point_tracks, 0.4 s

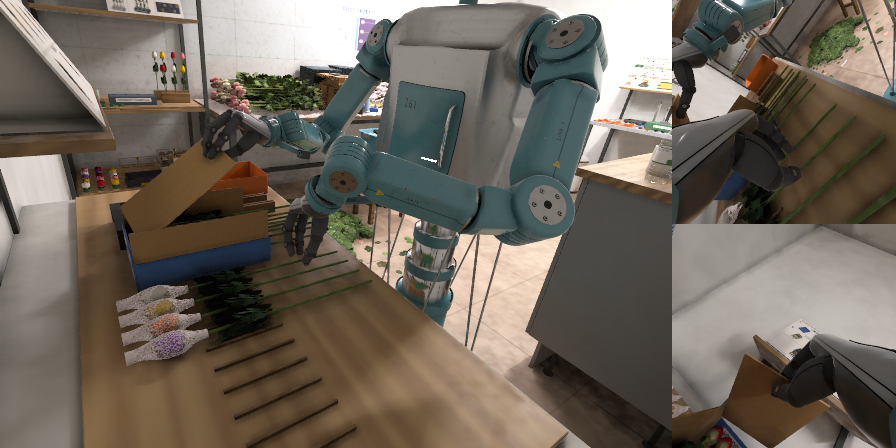R -225 -128 680, -55 73 -40, -22 -59 -78, 0, tips 14 39 124, 17 51 125, 4 51 124. L -63 54 682, -19 92 35, 54 40 -74, 21, tips 15 -29 124, 21 -65 125, 4 -65 125. Base. Camera 1219, 7 -90 -43
0: (254.4, 113.9, 0.728)
1: (215.8, 157.7, 0.688)
2: (210.7, 149.8, 0.672)
3: (0.014, 0.039, 0.124)
4: (0.017, 0.051, 0.125)
5: (0.004, 0.051, 0.124)
10: (311.5, 190.9, 0.640)
11: (306.2, 257.2, 0.667)
12: (295.8, 247.2, 0.698)
13: (0.015, -0.029, 0.124)
14: (0.021, -0.065, 0.125)
15: (0.004, -0.065, 0.125)
base: (0.000, 0.000, 0.000)

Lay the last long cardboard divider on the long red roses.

0: (250.8, 116.6, 0.726)
1: (213.2, 161.9, 0.688)
2: (207.3, 154.1, 0.673)
3: (0.017, 0.057, 0.116)
4: (0.019, 0.036, 0.119)
5: (0.004, 0.047, 0.122)
10: (311.5, 190.8, 0.640)
11: (306.2, 257.2, 0.667)
12: (295.8, 247.1, 0.698)
